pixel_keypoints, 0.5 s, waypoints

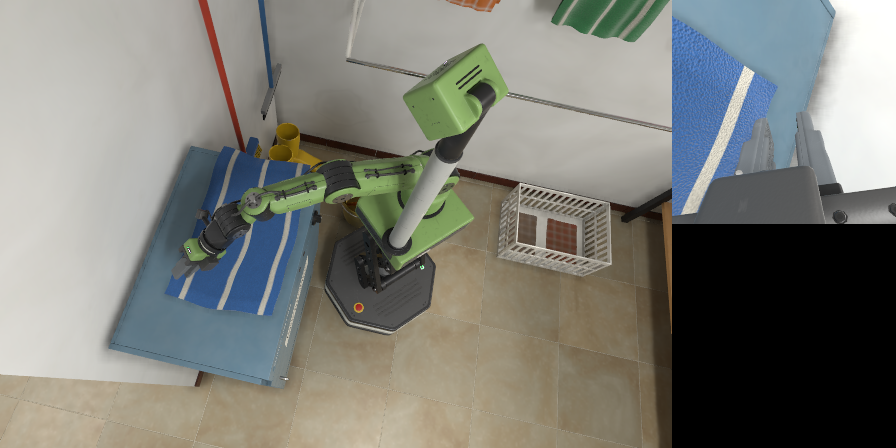R -391 121 1089, -69 57 45, -54 2 -84, 22. Camera 2282, 6 -37 -93

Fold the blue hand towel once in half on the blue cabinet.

R395451513379496516365487529
